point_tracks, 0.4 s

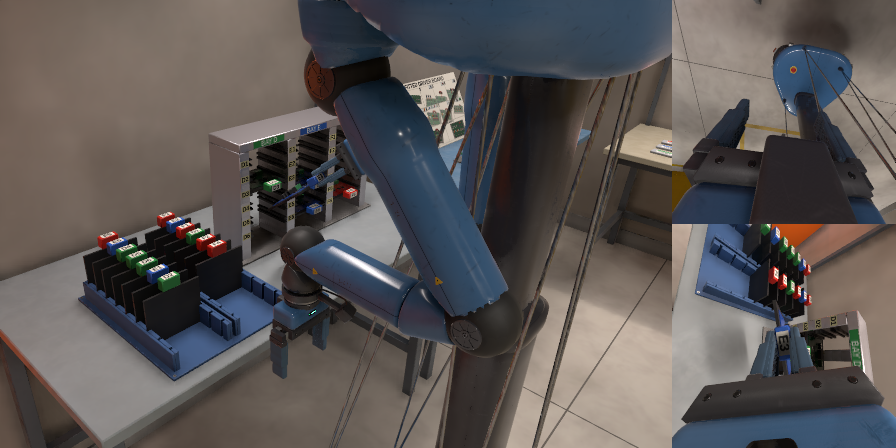R -41 -114 1340, -87 49 10, -50 -85 -14, 20. L -65 239 993, -5 89 45, 64 -32 70, 94. Base. Camera 792, 5 -89 -45
0: (361.0, 152.1, 1.328)
1: (322.5, 183.5, 1.343)
2: (314.5, 169.6, 1.337)
10: (300.9, 299.6, 0.939)
11: (320.1, 339.4, 1.033)
12: (276.9, 369.7, 0.953)
base: (0.000, 0.000, 0.000)

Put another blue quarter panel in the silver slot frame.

0: (385.9, 159.9, 1.405)
1: (342.5, 176.8, 1.417)
2: (340.3, 169.6, 1.411)
10: (300.9, 299.6, 0.939)
11: (320.1, 339.4, 1.033)
12: (277.0, 369.7, 0.953)
